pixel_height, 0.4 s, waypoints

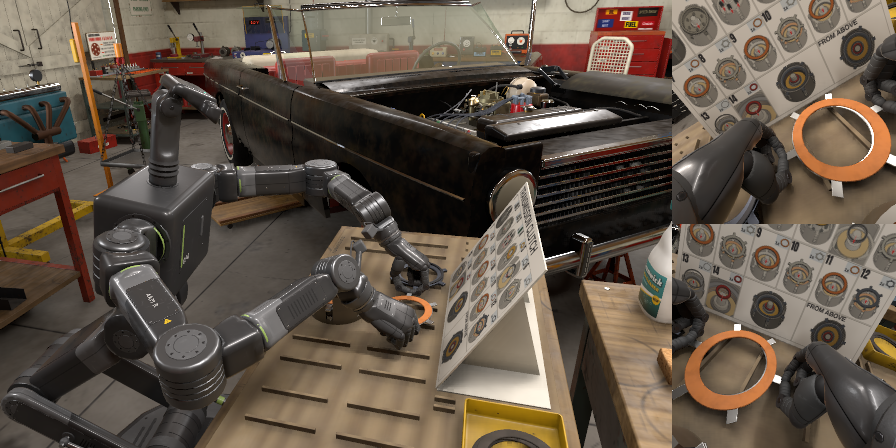R 110 624 841, 10 94 33, 95 0 -30, 0, tips 17 42 106, 19 52 107, 7 44 68, -10 41 61, -21 40 55. L 158 623 998, -5 98 -18, -96 0 29, 0, tips 17 -42 106, 19 -50 107, 7 -43 69, -10 -41 61, -21 -41 55. Base. Camera 642, -1 40 92, 100 3 0

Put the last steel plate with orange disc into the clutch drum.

R397333024500499500500t501500499i500500500m500500501r500499501l500500501 L409294025491500502500t501499499i500501499m500500500r500500500l500500500 B500500500
